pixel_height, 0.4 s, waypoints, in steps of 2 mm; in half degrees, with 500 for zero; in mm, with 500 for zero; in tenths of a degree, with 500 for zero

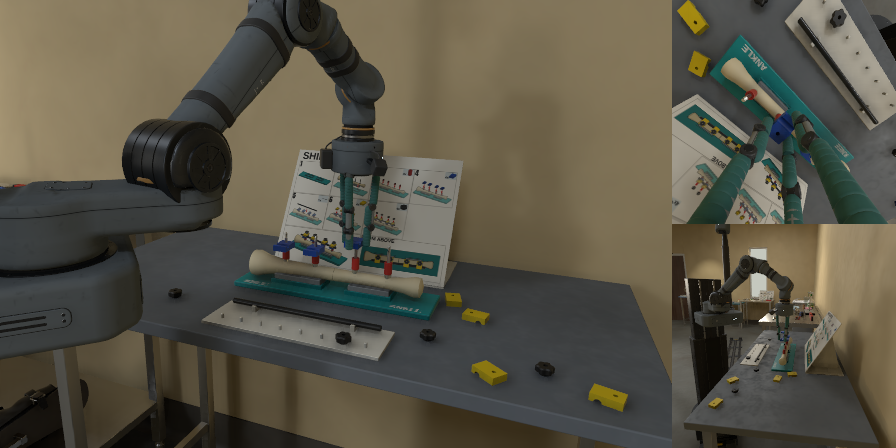R 42 295 993, -1 100 0, -39 0 -92, 35. Base. Camera 1273, 1 26 97, 100 -2 0

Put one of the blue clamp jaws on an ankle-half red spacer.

R353243485500500500492 B500500500
